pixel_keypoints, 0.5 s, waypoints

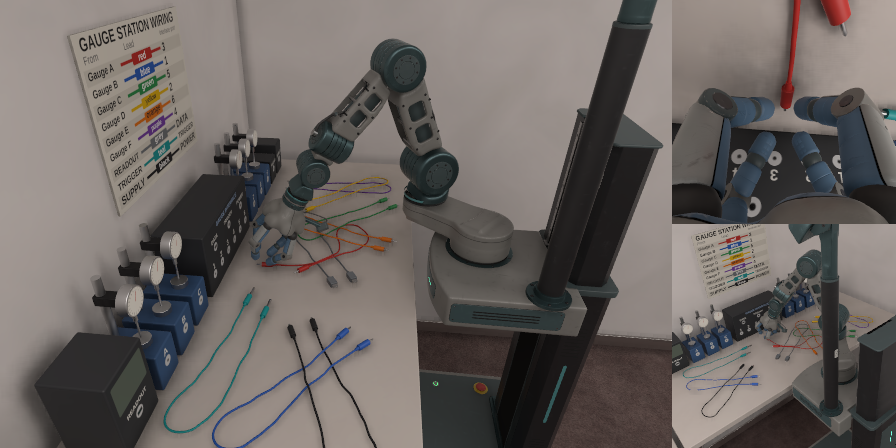R -181 71 1160, -49 76 43, -57 9 -82, 33, tips 0 -26 158, 27 0 158, 0 26 158, -26 0 157. Base. Camera 1566, 0 -85 -52

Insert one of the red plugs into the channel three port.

R462488507439536501425538492t500500500i499500500m500500500r500500500 B500500500
